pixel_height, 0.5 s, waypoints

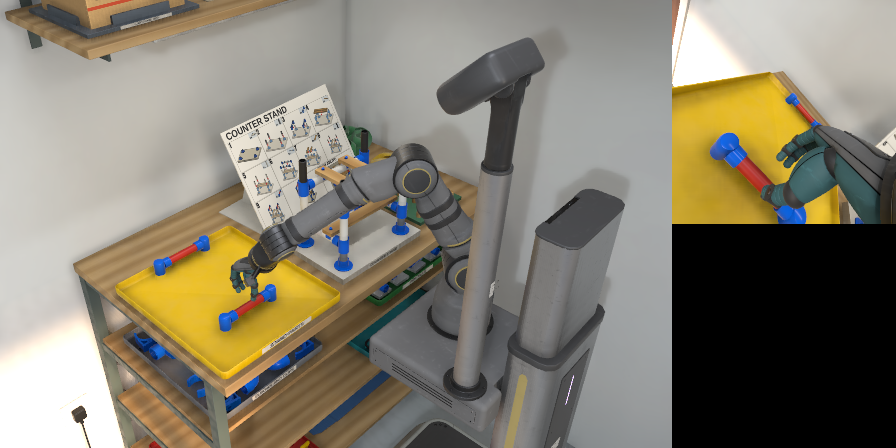R -206 1029 1226, 0 100 1, -73 -1 68, 33, tips 13 16 105, 18 62 106, 3 62 105. Base. Camera 1097, 0 57 82, 100 0 0

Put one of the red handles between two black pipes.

R247304030499500500500t500501500i500500500 B500500500
